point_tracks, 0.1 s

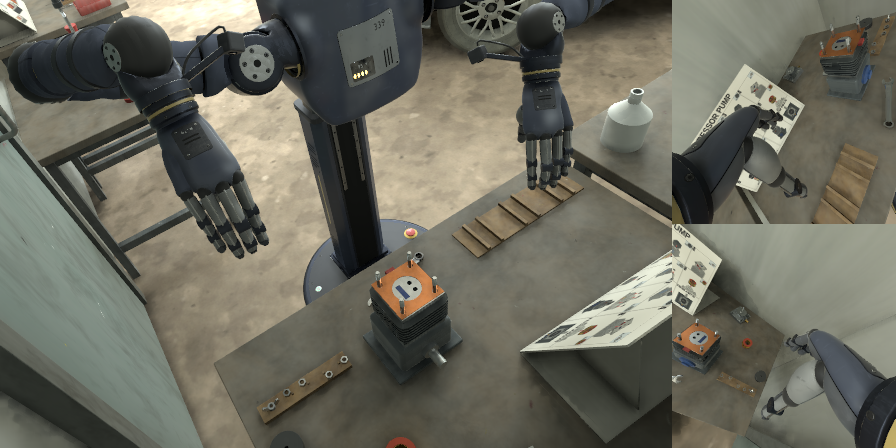R -126 -15 651, 16 66 74, 52 58 -63, 96, tips 15 -12 123, 21 106 124, 4 106 125, -13 107 122, -28 104 102. L 345 -115 898, 16 66 74, 5 -75 66, 96, tips 15 14 122, 21 -109 123, 4 -109 124, -13 -109 121, -28 -107 100. Base. Camera 894, -16 -66 -74
0: (205.5, 139.1, 0.562)
1: (221.3, 187.2, 0.687)
2: (256.6, 238.1, 0.614)
3: (0.015, -0.012, 0.123)
4: (0.021, 0.106, 0.124)
5: (0.004, 0.106, 0.125)
6: (-0.013, 0.107, 0.122)
7: (-0.028, 0.104, 0.102)
10: (536.9, 102.7, 0.809)
11: (521.5, 137.8, 0.936)
12: (534.6, 181.2, 0.860)
13: (0.015, 0.014, 0.122)
14: (0.021, -0.109, 0.123)
15: (0.004, -0.109, 0.124)
16: (-0.013, -0.109, 0.121)
17: (-0.028, -0.107, 0.100)
base: (0.000, 0.000, 0.000)

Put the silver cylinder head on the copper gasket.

0: (205.3, 139.2, 0.562)
1: (221.1, 187.3, 0.687)
2: (256.5, 238.2, 0.614)
10: (536.8, 102.7, 0.809)
11: (521.4, 137.9, 0.936)
12: (534.5, 181.2, 0.860)
13: (0.015, 0.015, 0.122)
14: (0.021, -0.108, 0.123)
16: (-0.013, -0.110, 0.121)
17: (-0.028, -0.107, 0.099)
base: (0.006, 0.000, 0.000)
